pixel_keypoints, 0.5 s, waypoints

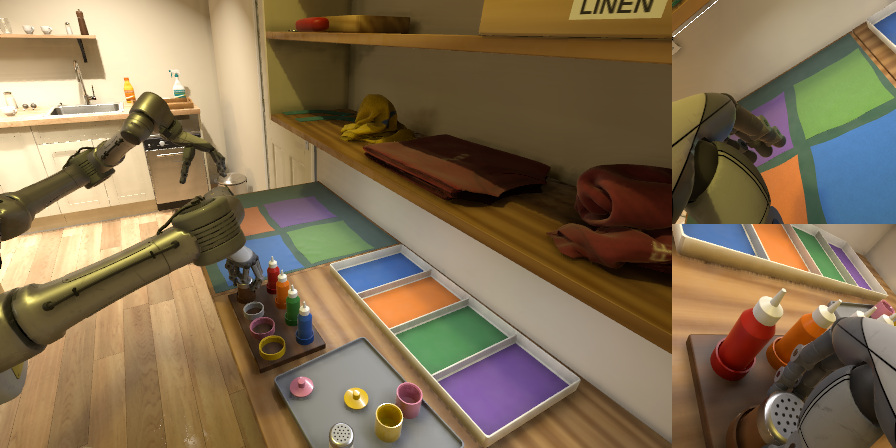R -253 166 1035, -1 89 46, 96 14 -25, 36, tips 14 22 134, 27 73 136, 7 75 135, -11 46 60. L -406 -146 1129, -2 89 46, -78 27 -56, 104, tips 9 10 133, 25 -112 135, 7 -113 135, -11 -113 131. Base. Camera 699, 2 -89 -46

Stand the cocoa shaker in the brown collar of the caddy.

R405533500400584500421590499t500499500i500501500m500501500r500499500 L362370500 B500500500
